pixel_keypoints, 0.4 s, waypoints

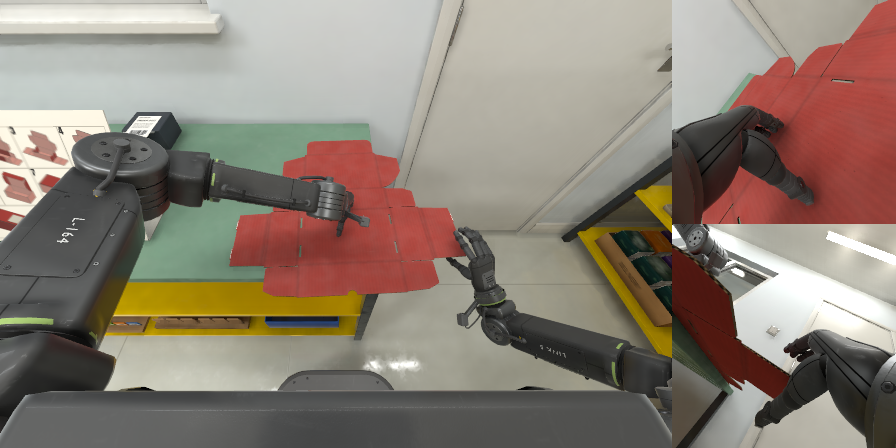R 294 57 623, -39 -61 69, -8 -72 -69, 81, tips 12 -10 103, 17 87 105, 3 89 106, -10 89 102, -24 87 86. L 22 -16 665, 0 57 82, -30 79 -54, 81, tips 13 11 103, 18 -89 104, 3 -91 105, -11 -90 102, -24 -88 86. Base. Head 0 54. Camera 1304, 0 -58 -81

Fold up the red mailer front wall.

R666606475t500499500i500502500m500500500r500500500l500500500 L509444507502513503512471505t500500500m500503502 E500500
